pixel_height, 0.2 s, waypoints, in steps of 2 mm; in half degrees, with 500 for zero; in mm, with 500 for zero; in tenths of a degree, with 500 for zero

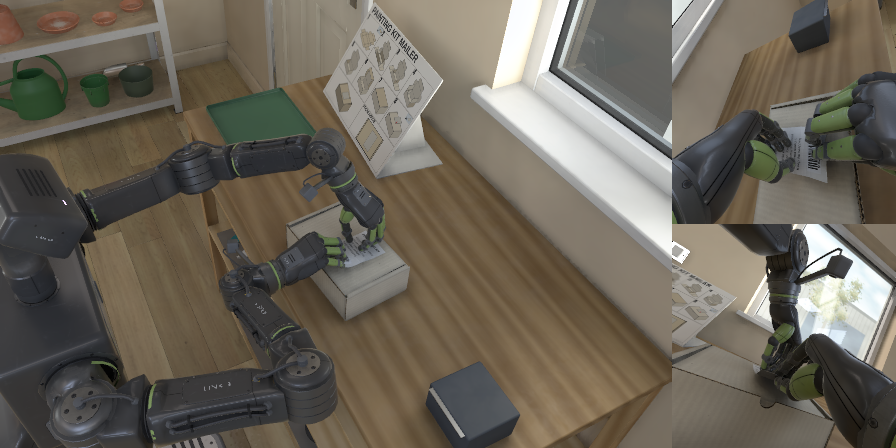R 16 942 857, 67 57 48, 55 -81 19, 0, tips 14 40 124, 20 50 125, 4 53 124, -13 50 120, -28 49 109. L 64 948 893, -9 99 4, -89 -10 45, 16, tips 15 -31 124, 21 -62 125, 4 -62 125, -13 -62 122, -28 -65 109. Base. Camera 1843, 2 71 70, 100 -2 0

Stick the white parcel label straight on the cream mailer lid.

R333250451t503514495i500490496m500497498r501499499l500501500 L355242445500500500501t500499500i499500501m500501500l500500500 B500500500
